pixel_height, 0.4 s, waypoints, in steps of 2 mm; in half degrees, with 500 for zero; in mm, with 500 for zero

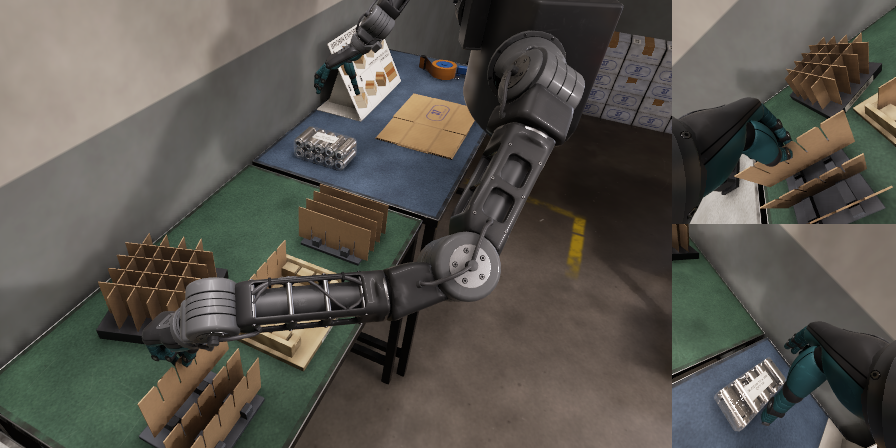R 26 631 1392, 0 100 0, -100 0 3, 96, tips 15 -12 123, 21 106 124, 4 106 125, -13 107 122. L -236 709 490, 0 100 0, 90 0 -44, 0, tips 15 -40 124, 23 -52 125, 6 -52 125, -10 -40 59. Camera 1678, 2 64 77, 100 -3 0

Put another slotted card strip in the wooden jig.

R337089524500500500500 L209315496503500500500t501489496i499505498m499504498r500499498
